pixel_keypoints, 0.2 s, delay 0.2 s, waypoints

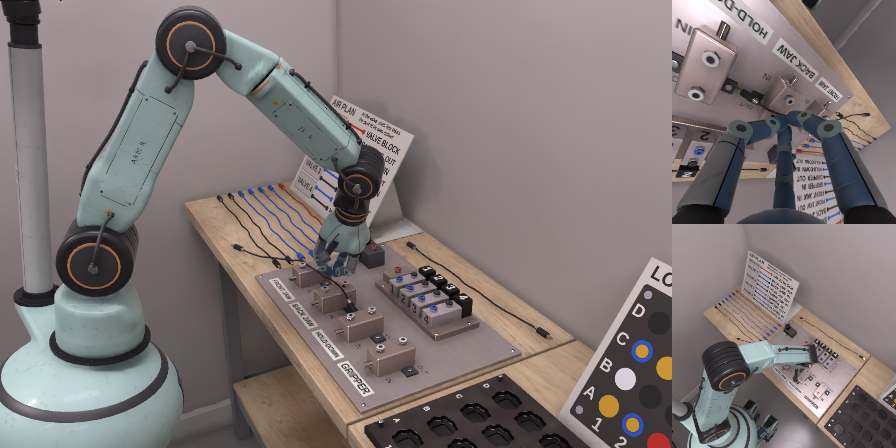R -1 90 1303, -18 71 68, -53 -66 54, 2, tips 0 -4 144, 10 6 148, -10 7 148. Camera 755, -2 -90 -44

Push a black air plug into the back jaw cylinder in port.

R511496511509577497504570496t500499500i499500499m501500499
